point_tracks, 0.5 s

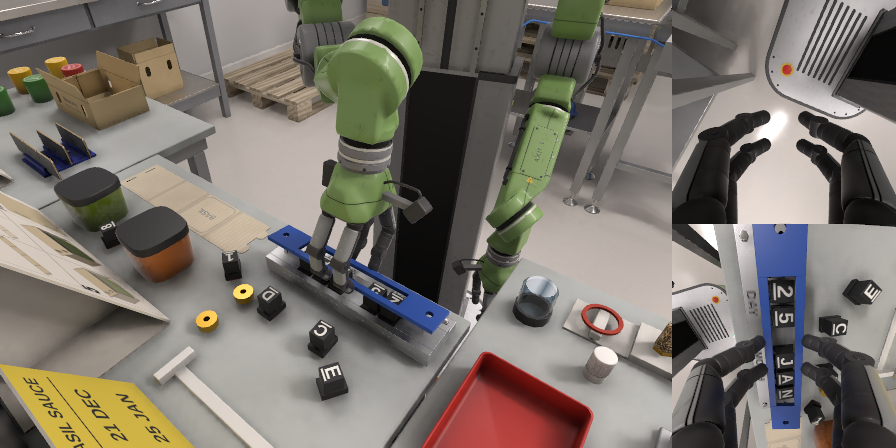R 19 57 569, -8 84 54, -63 38 -68, 39, tips 18 -27 146, 18 27 146, -18 27 146, -18 -27 146. L 324 180 931, 3 77 64, 5 -64 77, 30, tips 18 23 147, 18 -23 146, -18 -23 146, -18 23 146. Base. Camera 1317, -3 -77 -64
0: (359.4, 185.0, 0.504)
1: (362.7, 256.5, 0.589)
2: (335.4, 276.5, 0.549)
3: (0.018, -0.027, 0.146)
4: (0.018, 0.027, 0.146)
5: (-0.018, 0.027, 0.146)
6: (-0.018, -0.027, 0.146)
10: (497.4, 267.2, 0.855)
11: (483.3, 297.7, 0.951)
12: (488.3, 316.1, 0.912)
13: (0.018, 0.023, 0.147)
14: (0.018, -0.023, 0.146)
15: (-0.018, -0.023, 0.146)
16: (-0.018, 0.023, 0.146)
base: (0.000, 0.000, 0.000)

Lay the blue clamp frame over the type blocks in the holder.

0: (354.9, 192.6, 0.503)
1: (357.4, 263.6, 0.585)
2: (337.3, 279.5, 0.557)
3: (0.018, -0.017, 0.143)
4: (0.018, 0.013, 0.142)
5: (-0.018, 0.011, 0.141)
6: (-0.018, -0.013, 0.142)
10: (497.4, 267.2, 0.855)
11: (483.2, 297.7, 0.951)
12: (488.3, 316.1, 0.912)
14: (0.018, -0.023, 0.147)
15: (-0.018, -0.023, 0.147)
16: (-0.018, 0.023, 0.147)
